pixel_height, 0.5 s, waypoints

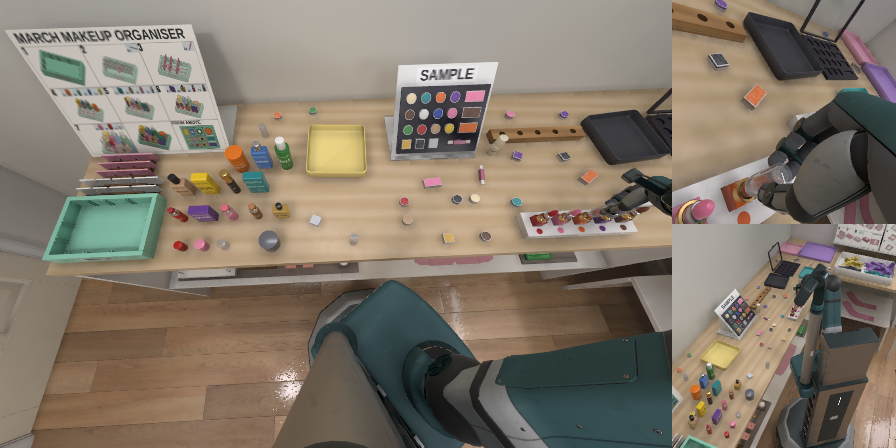R 641 500 237, -1 100 1, 81 0 59, 14, tips 15 32 124, 21 62 125, 4 60 125. Base. Head 52 69. Camera 606, 0 93 36, 100 0 0

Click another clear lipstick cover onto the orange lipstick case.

R606207098500500500487t500514496i499491497m500494498 B500500500
